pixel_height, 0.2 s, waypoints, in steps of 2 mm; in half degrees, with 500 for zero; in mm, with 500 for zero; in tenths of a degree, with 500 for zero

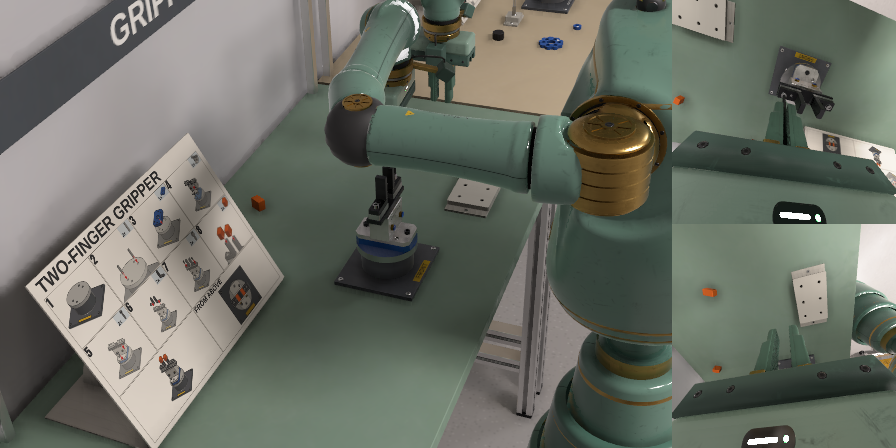R 144 877 1628, 1 100 0, 92 -1 -39, 16. L 46 848 1411, 0 100 0, -33 0 -94, 4. Base. Camera 1923, -3 58 81, 100 6 0

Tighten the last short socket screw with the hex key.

R441093523 L392143537500441500496 B500500500
